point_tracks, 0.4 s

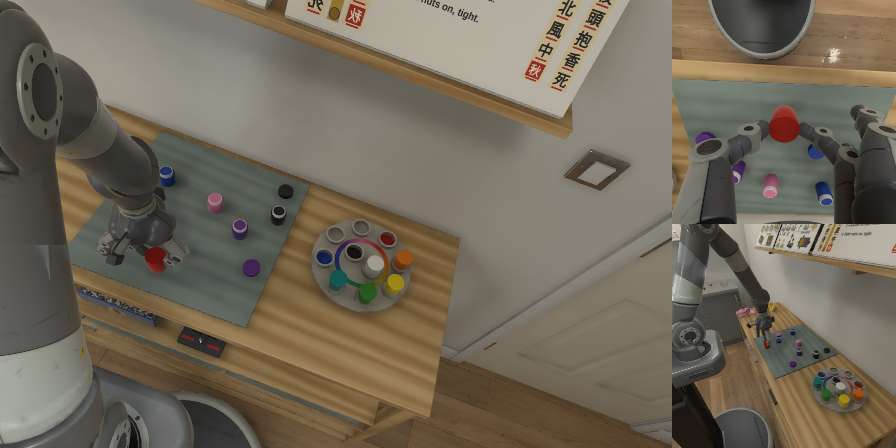R -379 62 867, -19 53 82, -94 -35 2, 36, tips 0 -31 175, 30 96 176, 0 28 177, -30 95 176. Base. Camera 926, 19 -53 -82
0: (143.2, 221.9, 0.768)
1: (166.7, 257.3, 0.867)
2: (142.1, 247.9, 0.868)
3: (0.000, -0.031, 0.175)
4: (0.030, 0.096, 0.176)
5: (0.000, 0.028, 0.177)
6: (-0.030, 0.095, 0.176)
base: (0.000, 0.000, 0.000)

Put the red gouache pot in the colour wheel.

0: (145.7, 219.9, 0.766)
1: (165.7, 254.4, 0.865)
2: (147.7, 247.5, 0.865)
3: (0.000, -0.017, 0.171)
5: (0.000, 0.008, 0.171)
6: (-0.030, 0.095, 0.175)
